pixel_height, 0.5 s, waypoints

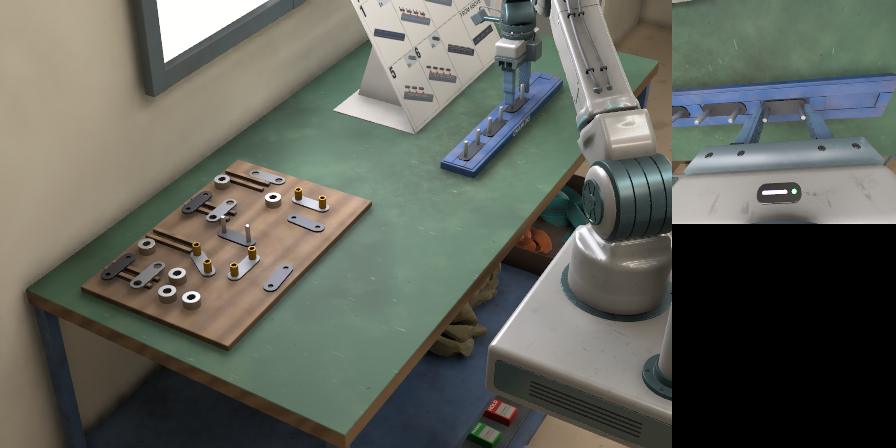R 342 1008 1866, 6 99 -8, 54 4 84, 58. Base. Camera 1058, -1 58 82, 100 2 0

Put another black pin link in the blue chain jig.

R516093048508500504489 B500500500
